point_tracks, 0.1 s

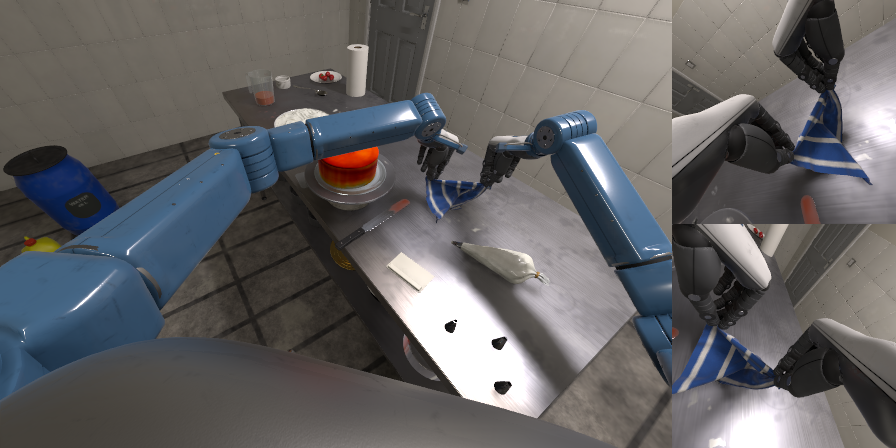R 484 -142 849, 2 63 78, 3 -78 63, 0, tips 20 56 177, 29 72 179, 5 70 177, -18 70 173, -39 73 155. L 323 -166 882, 2 63 78, -70 56 -44, 0, tips 21 -57 177, 30 -74 179, 6 -70 178, -18 -70 172, -39 -73 155. Camera 651, 0 -66 -75
0: (504.3, 146.6, 0.755)
1: (487.5, 180.8, 0.842)
2: (485.4, 176.6, 0.855)
3: (0.020, 0.056, 0.177)
4: (0.029, 0.072, 0.179)
5: (0.005, 0.070, 0.177)
6: (-0.018, 0.070, 0.173)
7: (-0.039, 0.073, 0.155)
10: (442.9, 141.9, 0.789)
11: (430.6, 174.6, 0.878)
12: (433.9, 171.8, 0.887)
13: (0.021, -0.057, 0.177)
14: (0.030, -0.074, 0.179)
15: (0.006, -0.070, 0.178)
16: (-0.018, -0.070, 0.172)
17: (-0.039, -0.073, 0.155)

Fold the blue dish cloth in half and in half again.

0: (515.1, 140.3, 0.719)
1: (496.3, 176.5, 0.807)
2: (493.9, 172.1, 0.819)
3: (0.024, 0.085, 0.166)
4: (0.028, 0.056, 0.172)
5: (0.007, 0.063, 0.174)
6: (-0.018, 0.071, 0.173)
10: (448.1, 134.4, 0.752)
11: (434.6, 169.1, 0.841)
12: (437.8, 165.9, 0.850)
13: (0.024, -0.084, 0.167)
14: (0.028, -0.058, 0.173)
15: (0.007, -0.063, 0.175)
16: (-0.018, -0.071, 0.172)
